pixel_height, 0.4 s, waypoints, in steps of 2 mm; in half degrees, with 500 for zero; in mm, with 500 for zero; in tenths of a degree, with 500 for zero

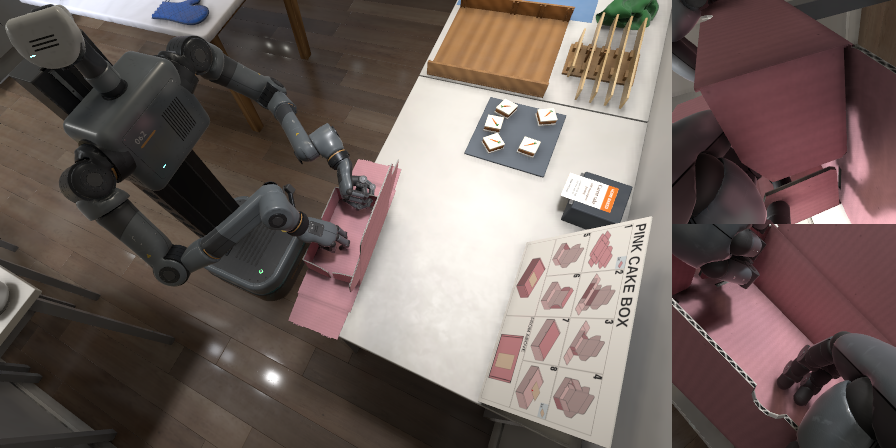R -183 947 416, -8 100 2, 98 8 -19, 71, tips 17 3 123, 28 92 124, 6 88 124, -13 41 66. L -45 915 522, 85 43 -31, 33 2 94, 0, tips 15 -36 106, 24 -51 109, 6 -45 63, -14 -43 57. Base. Camera 1768, -15 89 44, 99 17 0

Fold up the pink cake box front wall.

R328244400501501509485t500512501i499493500m500494500r500500496 L376202417504501501501t506480489i498521482m500500500r500500500
